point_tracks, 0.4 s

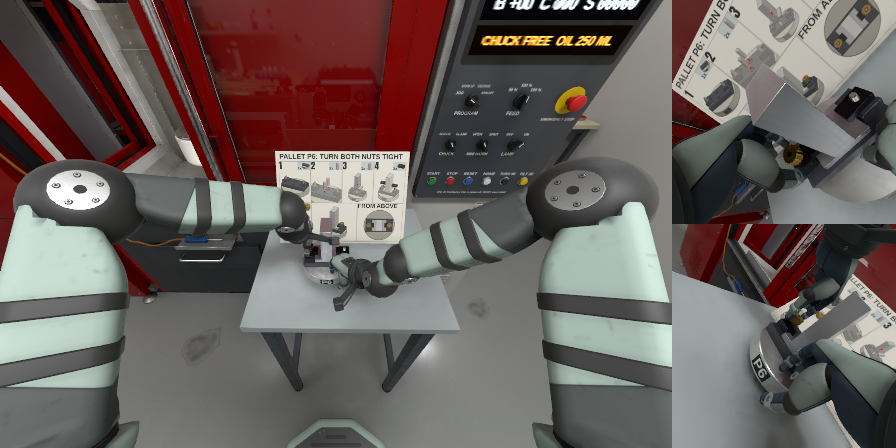R 1 149 614, -18 63 76, -45 -74 50, 22, tips 13 15 105, 13 64 105, 5 36 62, -9 34 55. L -79 63 635, -2 73 68, 4 68 -73, 21, tips 13 -16 104, 13 -63 106, 5 -36 62, -8 -34 55. Base. Head 0 43. Camera 1480, 0 -73 -69
0: (344.7, 254.6, 0.523)
1: (339.0, 284.1, 0.603)
2: (332.0, 270.8, 0.624)
3: (0.013, 0.015, 0.105)
4: (0.013, 0.064, 0.105)
5: (0.005, 0.036, 0.062)
6: (-0.009, 0.034, 0.055)
10: (303.6, 213.1, 0.554)
11: (306.6, 250.9, 0.620)
12: (307.4, 240.1, 0.650)
13: (0.013, -0.016, 0.104)
14: (0.013, -0.063, 0.106)
15: (0.005, -0.036, 0.062)
16: (-0.008, -0.034, 0.055)
base: (0.000, 0.000, 0.000)
head: (0.001, 0.758)

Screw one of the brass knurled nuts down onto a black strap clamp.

0: (344.3, 258.0, 0.534)
1: (339.8, 287.7, 0.611)
2: (333.3, 275.6, 0.633)
4: (0.013, 0.057, 0.105)
10: (305.6, 212.7, 0.555)
11: (309.5, 249.9, 0.624)
12: (308.1, 240.5, 0.649)
13: (0.013, -0.017, 0.104)
14: (0.013, -0.061, 0.105)
15: (0.005, -0.037, 0.062)
16: (-0.008, -0.034, 0.056)
head: (-0.001, 0.757)
